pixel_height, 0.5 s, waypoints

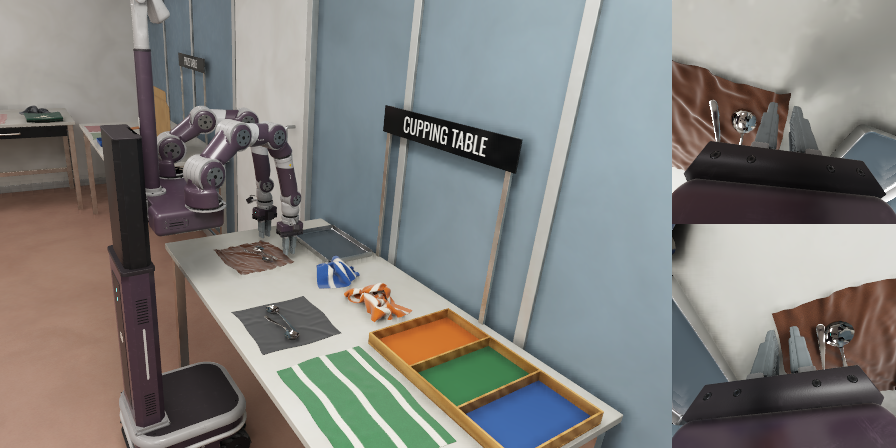R -139 839 1854, -1 100 1, -86 0 -52, 19. L -258 843 2022, 0 100 0, 74 0 68, 20. Base. Camera 885, 2 36 93, 100 -6 0

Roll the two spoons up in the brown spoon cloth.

R291254030500500499500 L265237028 B500500500
